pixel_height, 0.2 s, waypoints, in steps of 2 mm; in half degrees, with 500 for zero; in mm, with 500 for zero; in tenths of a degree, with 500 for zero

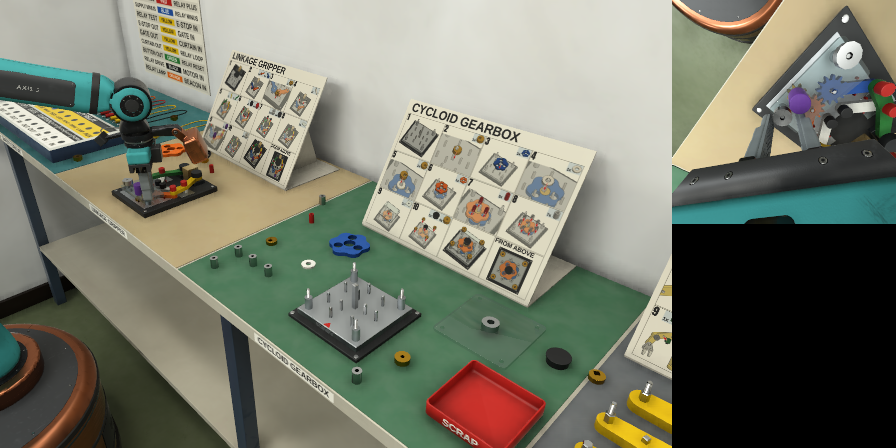R -450 601 1198, 0 100 0, -19 0 98, 31. Base. Camera 1498, 0 50 87, 100 0 0

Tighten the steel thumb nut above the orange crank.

R147190449500499500500 B500500500
